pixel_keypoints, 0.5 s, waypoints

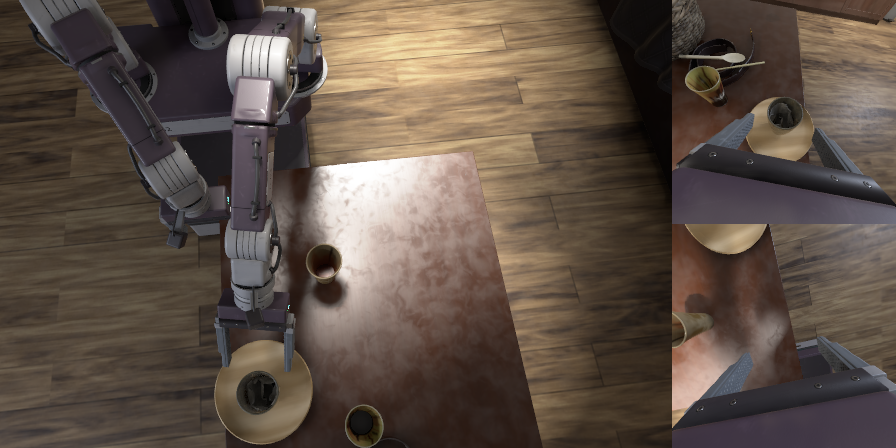R -244 8 925, 0 33 94, -99 10 -4, 110. L -141 245 835, -5 85 52, -100 -7 2, 100. Camera 1038, 0 -33 -94

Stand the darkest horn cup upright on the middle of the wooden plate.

R361471500410499500345509500 L418610482388683484454691484
